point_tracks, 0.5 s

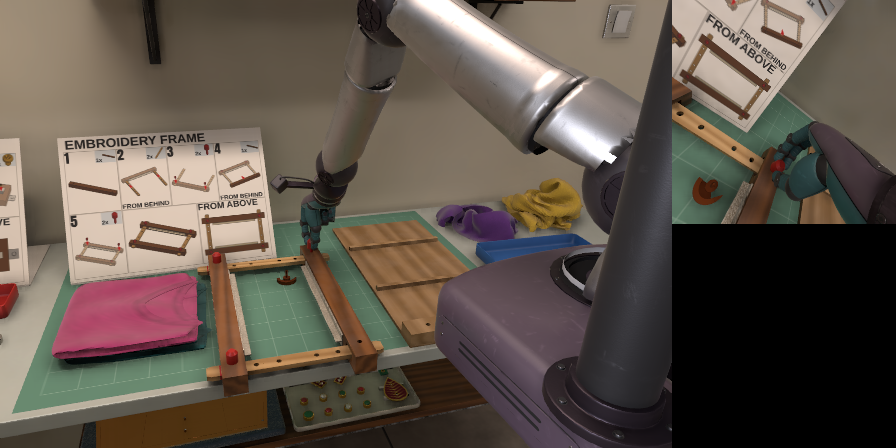R -50 36 1107, -3 91 42, -27 -41 87, 9, tips 15 32 124, 24 58 125, 6 54 125, -10 43 56, -22 42 51. Base. Camera 538, 2 -92 -40
0: (312.3, 187.8, 1.057)
1: (313.2, 242.9, 1.094)
2: (310.1, 236.9, 1.120)
3: (0.015, 0.032, 0.124)
4: (0.024, 0.058, 0.125)
5: (0.006, 0.054, 0.125)
6: (-0.010, 0.043, 0.056)
7: (-0.022, 0.042, 0.051)
base: (0.000, 0.000, 0.000)

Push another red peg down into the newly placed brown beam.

0: (312.2, 190.5, 1.058)
1: (312.7, 244.4, 1.100)
2: (310.5, 240.3, 1.118)
3: (0.017, 0.042, 0.121)
4: (0.022, 0.050, 0.122)
5: (0.006, 0.053, 0.124)
7: (-0.021, 0.041, 0.051)
